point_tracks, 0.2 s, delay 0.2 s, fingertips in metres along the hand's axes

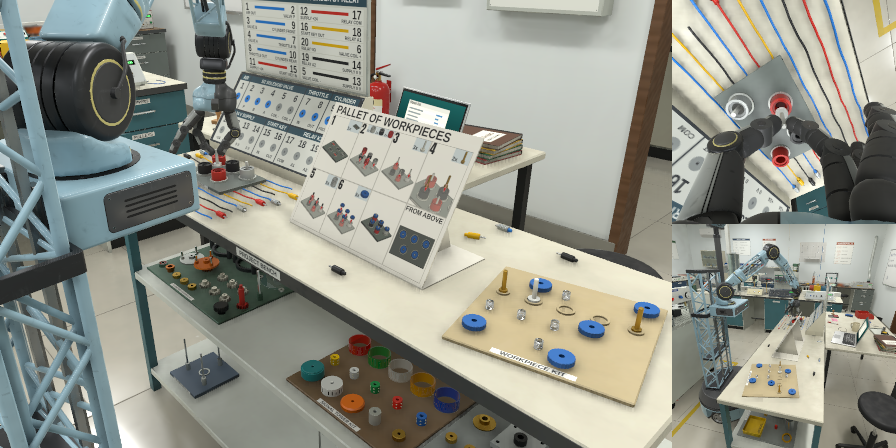R -325 -207 1601, -6 92 39, -99 0 -15, 3, tips 0 -15 176, 30 109 169, 0 12 178, -30 110 168. Base. Camera 566, -1 -91 -41
0: (213.9, 102.4, 1.554)
1: (219.3, 146.7, 1.603)
2: (210.4, 146.6, 1.600)
3 thumb: (0.000, -0.015, 0.176)
4 index: (0.030, 0.109, 0.169)
5 middle: (0.000, 0.012, 0.178)
6 ring: (-0.030, 0.110, 0.168)
base: (0.000, 0.000, 0.000)

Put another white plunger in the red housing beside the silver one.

0: (214.4, 104.6, 1.556)
1: (219.1, 148.8, 1.605)
2: (211.6, 148.6, 1.602)
3 thumb: (0.000, -0.012, 0.175)
4 index: (0.030, 0.111, 0.168)
5 middle: (0.000, 0.007, 0.176)
